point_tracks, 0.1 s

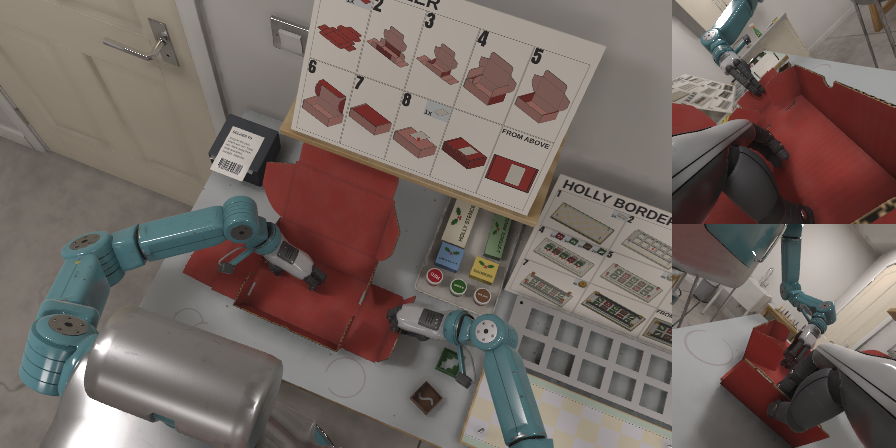R 122 203 1401, -31 23 92, -86 -49 -16, 0, tips 16 36 124, 21 48 125, 7 49 125. L -83 114 1476, 1 39 92, -94 -32 14, 62, tips 15 -5 124, 21 -83 125, 4 -81 125. Base. Camera 2281, 0 -39 -92
0: (422.4, 319.2, 1.291)
1: (401.0, 328.2, 1.403)
2: (392.5, 323.5, 1.400)
3: (0.016, 0.036, 0.124)
4: (0.021, 0.048, 0.125)
5: (0.007, 0.049, 0.125)
10: (291.4, 257.8, 1.365)
11: (277.0, 271.0, 1.481)
12: (313.5, 284.1, 1.470)
13: (0.015, -0.005, 0.124)
14: (0.021, -0.083, 0.125)
15: (0.004, -0.081, 0.125)
base: (0.000, 0.000, 0.000)

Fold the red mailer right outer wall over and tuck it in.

0: (419.3, 316.6, 1.285)
1: (399.9, 326.8, 1.398)
2: (391.3, 322.1, 1.395)
3: (0.018, 0.065, 0.111)
4: (0.019, 0.030, 0.115)
5: (0.005, 0.038, 0.119)
10: (291.2, 259.5, 1.372)
11: (277.6, 273.1, 1.488)
12: (312.5, 285.6, 1.477)
13: (0.015, -0.011, 0.124)
14: (0.021, -0.084, 0.125)
15: (0.004, -0.083, 0.125)
